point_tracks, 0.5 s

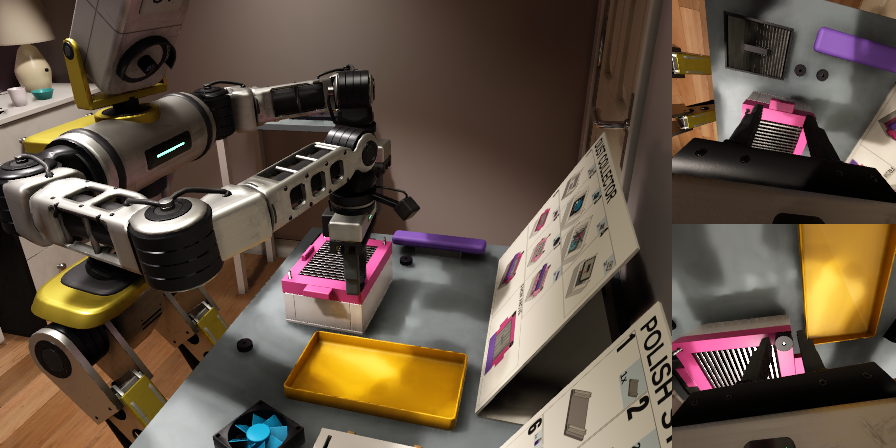R 31 85 879, 5 90 43, -25 43 -87, 36. L 42 -34 1033, 6 90 43, 93 10 -34, 58. Base. Camera 1351, -6 -90 -43
0: (352.3, 206.9, 0.828)
1: (359.2, 269.0, 0.904)
2: (351.3, 287.7, 0.855)
10: (355.3, 140.4, 0.982)
11: (378.6, 206.4, 1.019)
12: (338.0, 202.4, 1.046)
base: (0.000, 0.000, 0.000)

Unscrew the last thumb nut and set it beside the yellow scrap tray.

0: (352.1, 207.1, 0.828)
1: (368.6, 271.6, 0.895)
2: (341.6, 285.0, 0.863)
10: (355.2, 140.3, 0.981)
11: (378.4, 206.3, 1.019)
12: (337.8, 202.3, 1.046)
